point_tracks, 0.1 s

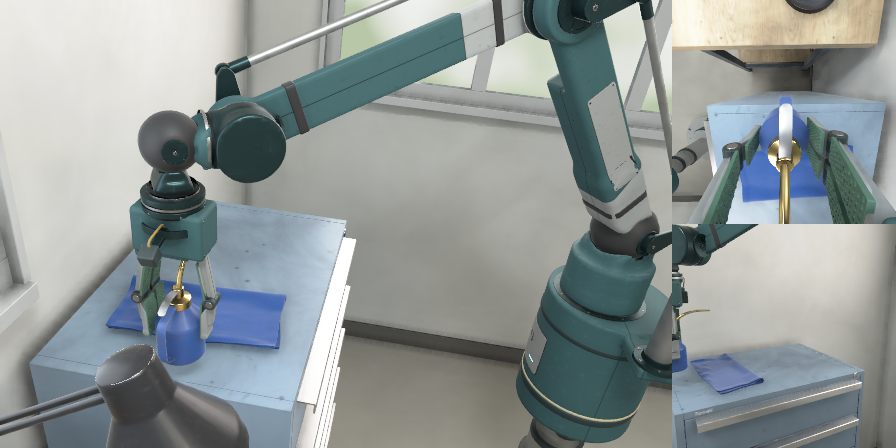R -252 153 912, -9 87 48, -98 -17 12, 75. Camera 718, 9 -87 -48
0: (175.5, 255.3, 0.855)
1: (206.8, 323.5, 0.907)
2: (151.4, 312.4, 0.918)

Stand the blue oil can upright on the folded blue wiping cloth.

0: (176.8, 252.2, 0.861)
1: (203.5, 319.3, 0.914)
2: (157.0, 310.0, 0.923)
